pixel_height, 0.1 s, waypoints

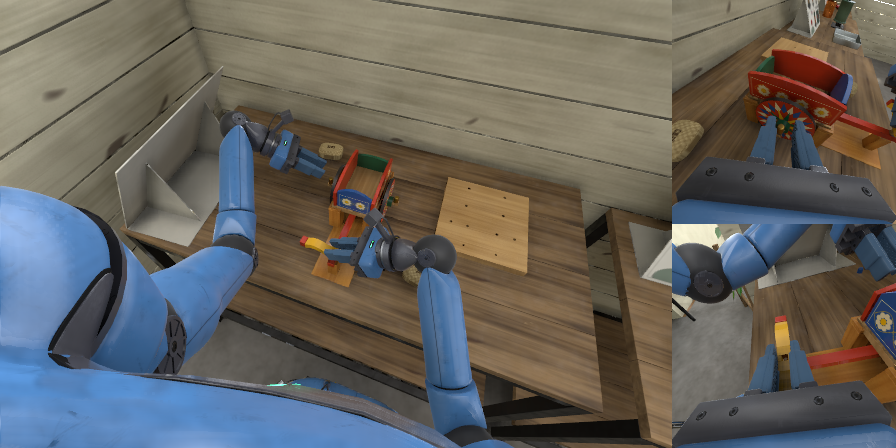R -4 581 338, -80 49 35, 40 0 92, 19. L -43 565 574, 86 50 -9, -11 1 -99, 24. Base. Head 21 55. Camera 691, 0 82 57, 100 0 0

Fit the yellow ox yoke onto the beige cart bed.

R332247108500500499481 L319167125499499500500 B500500500 E498500
